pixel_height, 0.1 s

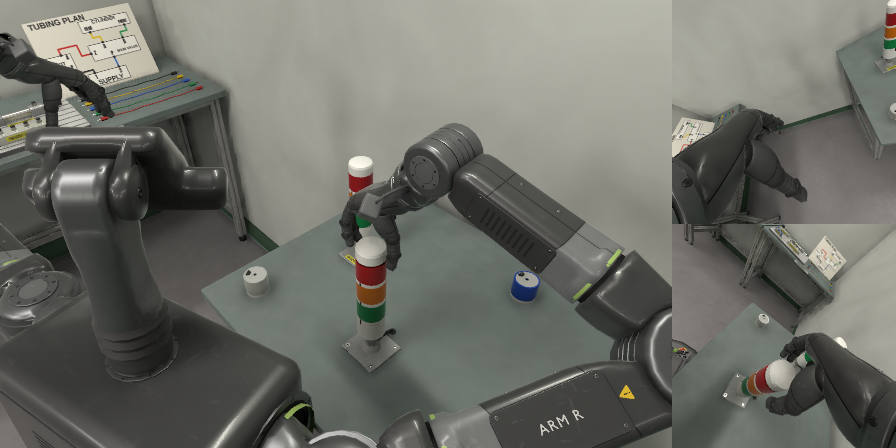R 33 483 544, 1 100 0, -66 0 75, 66, tips 15 6 124, 23 87 125, 6 87 125, -10 41 65, -22 39 59. L -490 373 799, 0 100 0, -50 0 -86, 96, tips 15 12 123, 21 -106 124, 4 -106 125, -13 -107 122, -28 -104 102. Base. Camera 732, -3 62 78, 100 5 0

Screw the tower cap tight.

R371248248500441500482t500512500i500489500m500488500r500499501l500500500 L081122359 B500500500
